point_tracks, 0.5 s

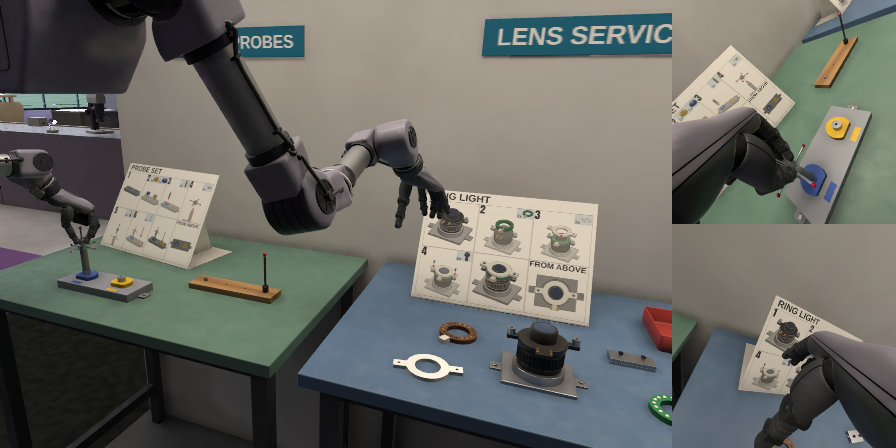R 183 -15 1072, -2 94 35, 71 -23 66, 96, tips 15 -12 123, 26 105 124, 5 106 125, -16 106 122, -40 102 103. L -670 39 1208, -5 96 28, -76 15 -63, 8, tips 15 -34 124, 21 -56 125, 5 -58 125, -12 -43 56, -28 -40 51. Base. Camera 1399, 2 -96 -28
0: (417.4, 166.3, 1.031)
1: (397.9, 222.2, 1.034)
2: (427.6, 211.3, 1.111)
3: (0.015, -0.012, 0.123)
4: (0.026, 0.105, 0.124)
5: (0.005, 0.106, 0.125)
6: (-0.016, 0.106, 0.122)
7: (-0.040, 0.102, 0.103)
10: (75.9, 193.3, 1.174)
11: (75.2, 238.6, 1.199)
12: (86.9, 236.8, 1.216)
13: (0.015, -0.034, 0.124)
14: (0.021, -0.056, 0.125)
15: (0.005, -0.058, 0.125)
16: (-0.012, -0.043, 0.056)
17: (-0.028, -0.040, 0.051)
base: (0.000, 0.000, 0.000)

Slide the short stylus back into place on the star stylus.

0: (417.5, 166.4, 1.031)
1: (397.8, 222.2, 1.034)
2: (427.6, 211.3, 1.111)
10: (76.7, 192.9, 1.176)
11: (77.4, 238.0, 1.203)
12: (85.8, 236.8, 1.216)
13: (0.016, -0.050, 0.119)
14: (0.020, -0.048, 0.123)
15: (0.005, -0.051, 0.122)
16: (-0.012, -0.042, 0.056)
